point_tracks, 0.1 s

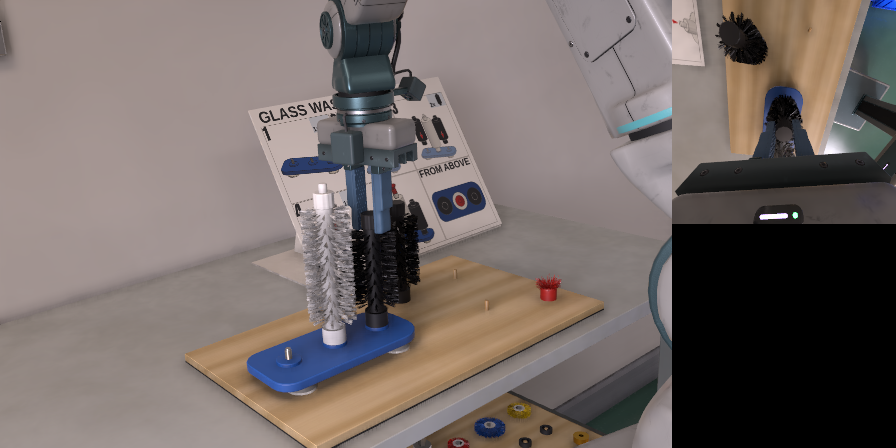R 42 -5 902, 7 95 29, 76 14 -63, 23. Camera 434, -7 -95 -29
0: (363.6, 119.1, 0.867)
1: (356.0, 216.9, 0.916)
2: (384.4, 221.6, 0.889)

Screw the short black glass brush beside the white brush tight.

0: (363.5, 118.3, 0.867)
1: (351.5, 215.4, 0.920)
2: (389.0, 221.8, 0.884)
